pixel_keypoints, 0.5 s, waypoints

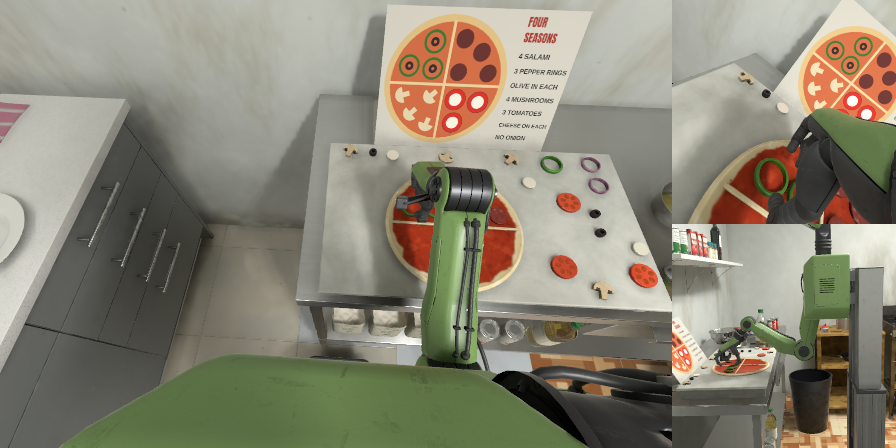R 168 -49 695, 0 47 88, 1 -88 47, 37, tips 15 11 113, 15 82 114, 6 44 74, -10 40 66. Camera 1583, 0 -47 -88

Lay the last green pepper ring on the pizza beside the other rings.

R683366533650439530661410526t500500500i500500500r500500500
